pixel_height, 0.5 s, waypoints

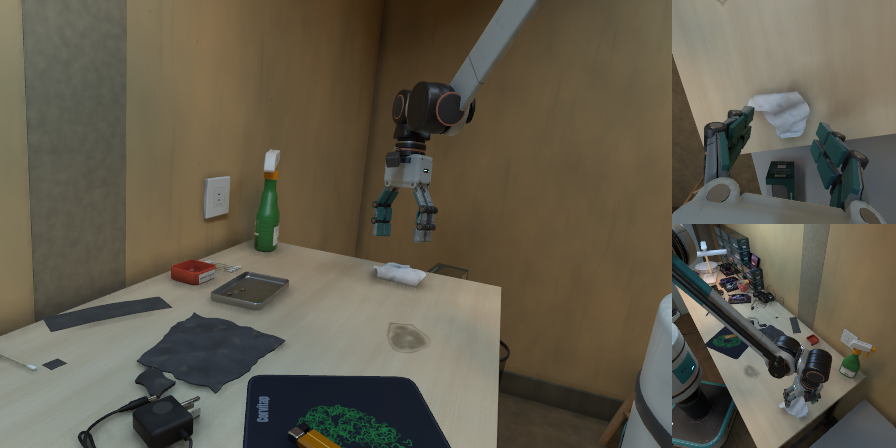R 157 204 913, 1 99 -15, -71 11 69, 90. Camera 296, 2 21 98, 99 -10 0

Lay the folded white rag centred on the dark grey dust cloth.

R398228104517461503500
